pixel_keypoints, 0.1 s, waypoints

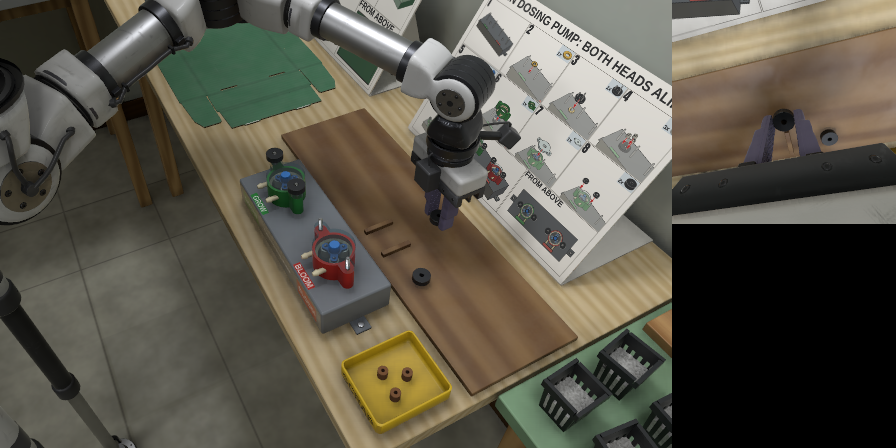R 155 -15 890, 0 68 74, 48 65 -59, 26. Base. Camera 706, 0 -68 -73

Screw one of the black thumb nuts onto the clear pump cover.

R612386493595467491608489497 B500500500
